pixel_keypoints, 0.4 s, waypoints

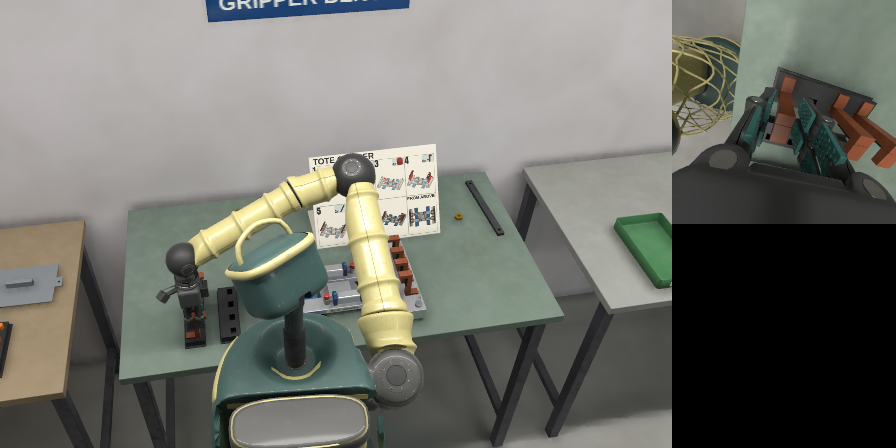R -389 258 1860, -1 73 69, -19 -67 71, 32. Base. Camera 1568, 2 -73 -68

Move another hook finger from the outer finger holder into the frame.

R354598504360652503359630503 B500500500
